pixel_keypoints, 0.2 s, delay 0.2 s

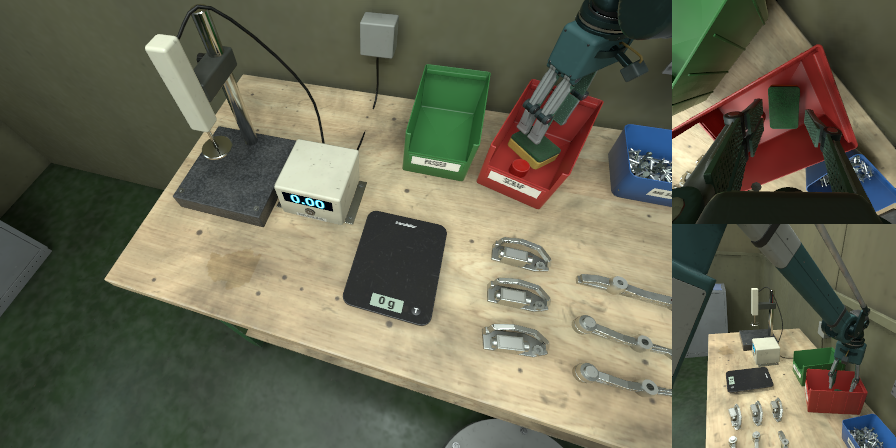R 454 -222 740, 8 51 86, 90 -41 16, 72. Camera 658, -8 -51 -86

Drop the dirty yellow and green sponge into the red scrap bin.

R753233431
